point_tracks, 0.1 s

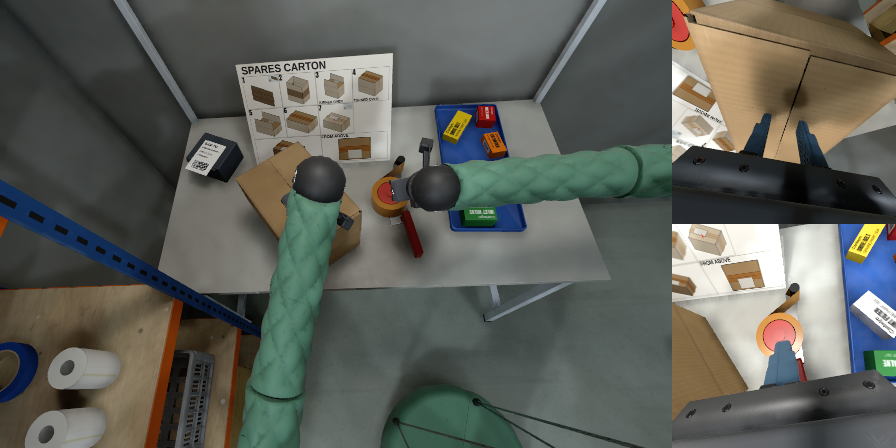R 172 -95 804, -5 -14 99, 98 -18 2, 0. L -68 -51 740, -19 8 98, -82 54 -21, 36. Base. Camera 845, -6 -44 -90
0: (419.7, 185.9, 0.685)
1: (400.7, 185.2, 0.803)
2: (408.7, 183.7, 0.804)
10: (311.5, 191.1, 0.623)
11: (294.7, 206.9, 0.734)
12: (315.2, 194.0, 0.746)
base: (0.000, 0.000, 0.000)

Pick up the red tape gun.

0: (420.3, 188.8, 0.688)
1: (393.2, 188.7, 0.806)
2: (416.9, 184.4, 0.807)
10: (311.7, 193.8, 0.631)
11: (295.3, 209.5, 0.743)
12: (315.5, 196.8, 0.755)
